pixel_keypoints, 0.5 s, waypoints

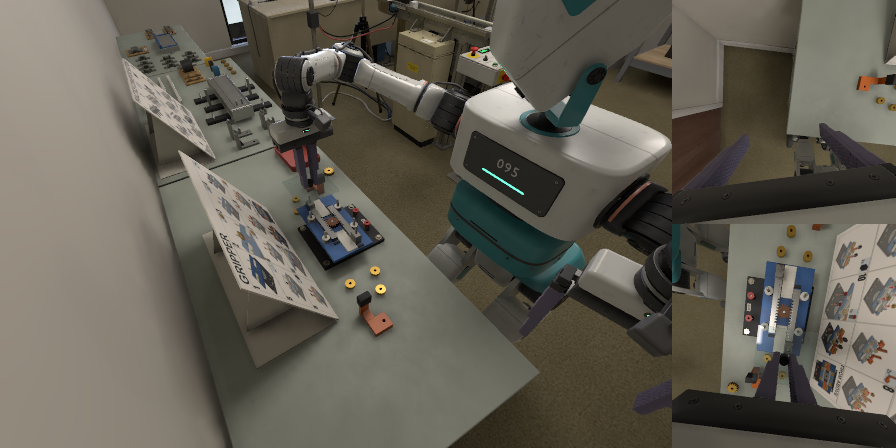R -67 -108 794, 5 68 73, -86 40 -31, 16. L 324 180 418, 5 68 73, -70 -50 51, 128. Base. Camera 651, -5 -68 -73

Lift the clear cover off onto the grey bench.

R442356606454413592447417599 L802639500 B500500500
